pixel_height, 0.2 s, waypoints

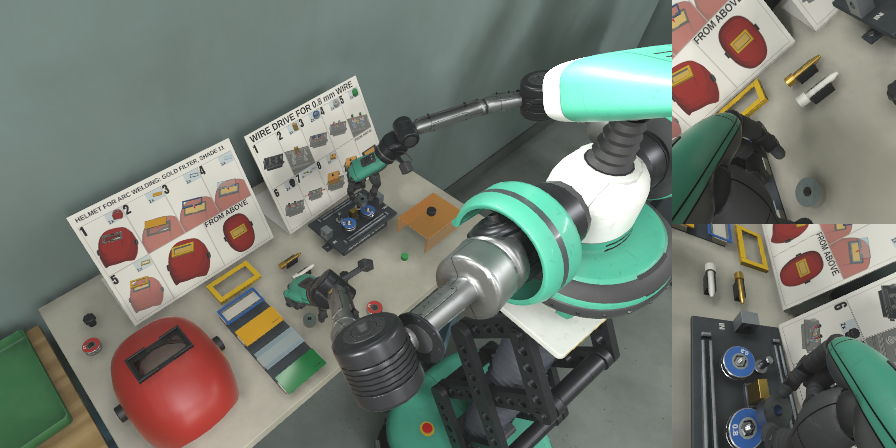R 68 916 948, 0 100 0, -99 0 -13, 15, tips 15 25 124, 15 65 126, 7 45 63, -10 43 56, -22 42 51. L -61 967 634, 0 100 0, 65 0 -76, 41, tips 15 -8 124, 15 -85 125, 6 -44 74, -10 -40 66, -21 -39 60. Base. Camera 1032, 0 73 68, 100 0 0

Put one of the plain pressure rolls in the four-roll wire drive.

R358193107500489501485t501514497i502485496m500500500r500501500l501499501 L309308063500496501501t500500500i500500500m500501499r500500500l500500500 B500500500
